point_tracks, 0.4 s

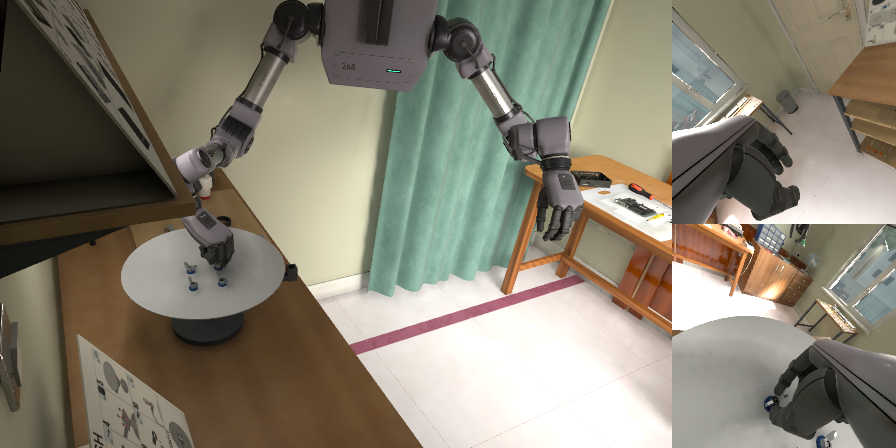R -280 88 1192, -8 86 51, 93 26 -28, 5, tips 15 32 124, 22 60 126, 5 43 74, -11 40 66, -27 37 59. L 478 16 1153, -9 86 50, -15 -51 85, 23, tips 15 -28 124, 22 -66 125, 5 -65 125, -11 -40 66, -27 -38 60. Base. Camera 857, 9 -86 -50
0: (214.4, 216.6, 1.131)
1: (212.0, 259.0, 1.196)
2: (221.0, 261.9, 1.189)
3: (0.015, 0.032, 0.124)
4: (0.022, 0.060, 0.126)
5: (0.005, 0.043, 0.074)
6: (-0.011, 0.040, 0.066)
7: (-0.027, 0.037, 0.059)
10: (560.6, 182.6, 1.093)
11: (539.6, 225.2, 1.171)
12: (549.0, 235.0, 1.135)
13: (0.015, -0.028, 0.124)
14: (0.022, -0.066, 0.125)
15: (0.005, -0.065, 0.125)
16: (-0.011, -0.040, 0.066)
17: (-0.027, -0.038, 0.060)
base: (0.000, 0.000, 0.000)

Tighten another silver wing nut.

0: (213.6, 216.2, 1.133)
1: (214.1, 258.0, 1.201)
2: (217.0, 262.4, 1.186)
3: (0.016, 0.039, 0.123)
4: (0.021, 0.053, 0.124)
5: (0.005, 0.043, 0.072)
6: (-0.011, 0.040, 0.063)
7: (-0.027, 0.038, 0.057)
10: (560.4, 182.7, 1.094)
11: (539.4, 225.2, 1.172)
12: (548.9, 235.0, 1.135)
16: (-0.012, -0.040, 0.066)
